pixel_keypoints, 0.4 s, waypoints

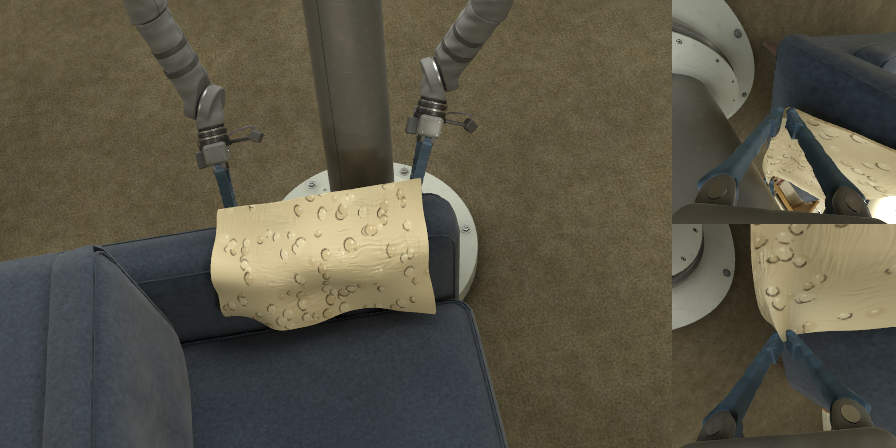R -221 -17 2179, 23 97 13, 2 13 -99, 3. L 168 -75 2180, -20 97 16, 3 17 -99, 2. Camera 2091, -9 -60 -79

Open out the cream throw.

R384407501397487501397489504 L589367501577449504577448501
